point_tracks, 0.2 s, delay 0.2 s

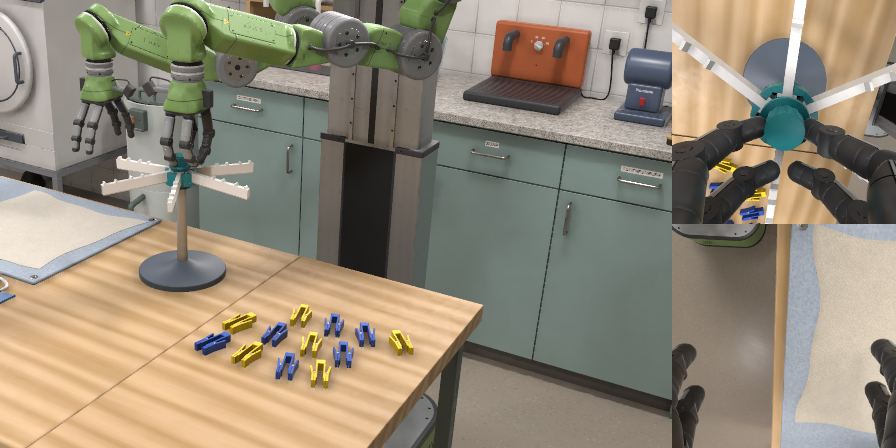R -523 -192 1912, -4 92 38, -40 33 -85, 126, tips 18 -74 147, 18 74 147, -18 74 147, -18 -74 147. L -274 -123 1579, -5 92 38, 36 -34 87, 24, tips 18 20 147, 18 -20 147, -18 -10 144, -18 11 144. Base. Camera 741, 5 -92 -38
0: (99.9, 85.6, 1.867)
1: (123.2, 130.3, 1.975)
2: (81.9, 146.3, 1.850)
3: (0.018, -0.074, 0.147)
4: (0.018, 0.074, 0.147)
5: (-0.018, 0.074, 0.147)
6: (-0.018, -0.074, 0.147)
10: (187.0, 94.0, 1.534)
11: (193.8, 154.1, 1.598)
12: (181.8, 160.4, 1.560)
13: (0.018, 0.020, 0.147)
14: (0.018, -0.020, 0.147)
15: (-0.018, -0.010, 0.144)
16: (-0.018, 0.011, 0.144)
base: (0.000, 0.000, 0.000)

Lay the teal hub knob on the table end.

0: (100.0, 85.7, 1.867)
1: (123.2, 130.4, 1.974)
2: (81.9, 146.3, 1.850)
10: (187.0, 90.9, 1.533)
11: (191.1, 152.1, 1.591)
12: (184.9, 156.4, 1.566)
13: (0.018, 0.012, 0.144)
14: (0.018, -0.008, 0.143)
15: (-0.018, -0.009, 0.143)
16: (-0.018, 0.009, 0.143)
